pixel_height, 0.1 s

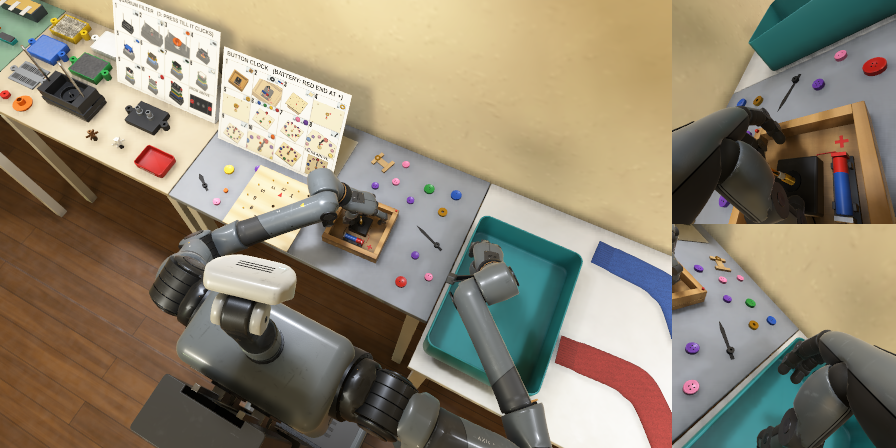R 305 1136 438, 0 100 0, 24 0 97, 64, tips 17 6 123, 27 87 125, 6 87 124, -16 87 121. L 36 1240 629, 1 100 1, -100 1 -9, 39, tips 18 -13 115, 28 -93 116, 6 -44 73, -13 -40 65. Base. Camera 1283, -3 89 45, 100 4 0

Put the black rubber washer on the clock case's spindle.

R473267146500500500500t500501500i500500500m500500500r500500500 L361222030499500501520t500522505i499505504m500500501r500500501 B500500500
